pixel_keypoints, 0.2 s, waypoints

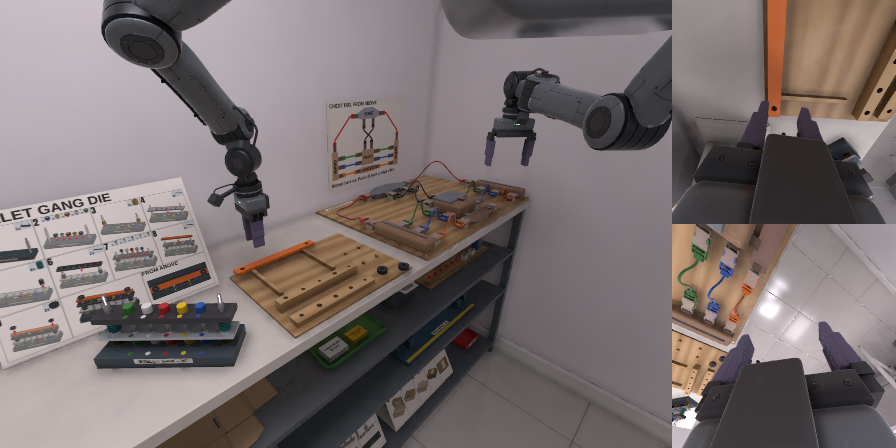R 506 -186 969, 2 91 40, 100 1 -8, 94. L -213 38 859, 3 92 40, 58 31 -75, 42. Base. Camera 490, -2 -92 -40

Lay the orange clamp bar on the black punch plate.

R676342500 L425455546436523546425511541 B500500500
